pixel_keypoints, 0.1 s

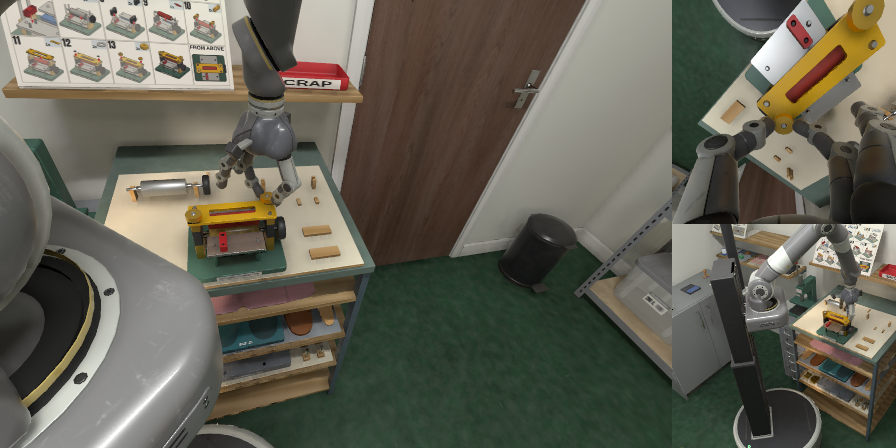R -142 -67 679, -13 74 66, -86 -42 29, 22, tips 0 -24 175, 30 96 176, 0 22 178, -30 103 173. Base. Camera 1374, 13 -74 -66

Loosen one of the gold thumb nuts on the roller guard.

R431372501438453510425450489t500513495i500500500m500478491r500505496 B500500500
